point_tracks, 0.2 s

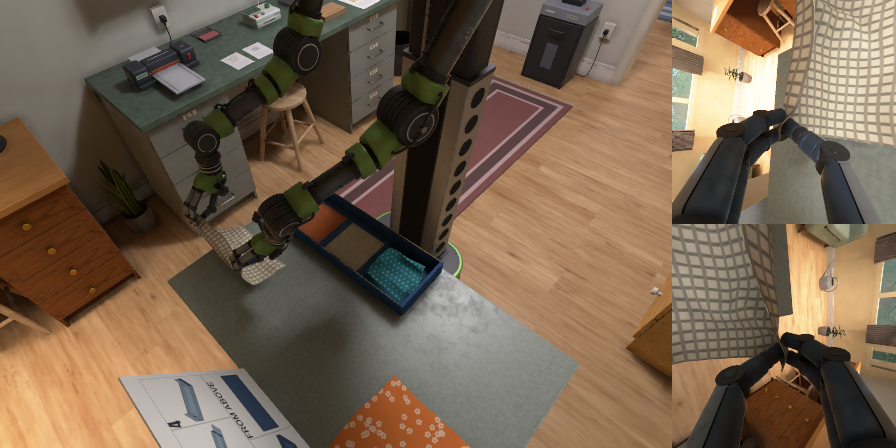R -391 -13 1133, -38 91 17, -55 -7 -83, 0, tips 0 -5 146, 12 5 147, -12 6 148. L -245 103 1025, -73 52 44, 55 7 83, 0, tips 0 5 147, 12 -6 147, -12 -5 148. Base. Camera 950, -7 -64 -77
0: (209.7, 178.9, 1.113)
1: (198.8, 218.8, 1.141)
2: (192.8, 218.2, 1.125)
3: (0.000, -0.005, 0.146)
4: (0.012, 0.005, 0.147)
5: (-0.012, 0.006, 0.148)
10: (270.0, 240.0, 0.972)
11: (241.8, 263.4, 1.034)
12: (235.9, 263.5, 1.017)
13: (0.000, 0.005, 0.147)
14: (0.012, -0.006, 0.147)
15: (-0.012, -0.005, 0.148)
base: (0.000, 0.000, 0.000)

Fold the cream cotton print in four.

0: (207.7, 180.3, 1.112)
1: (196.9, 220.2, 1.141)
2: (190.8, 219.6, 1.124)
3: (0.000, 0.005, 0.142)
4: (0.012, -0.003, 0.143)
5: (-0.012, -0.003, 0.144)
10: (267.7, 241.6, 0.970)
11: (239.7, 265.0, 1.032)
12: (233.6, 265.1, 1.015)
13: (0.000, -0.007, 0.142)
14: (0.012, 0.001, 0.144)
15: (-0.012, 0.005, 0.144)
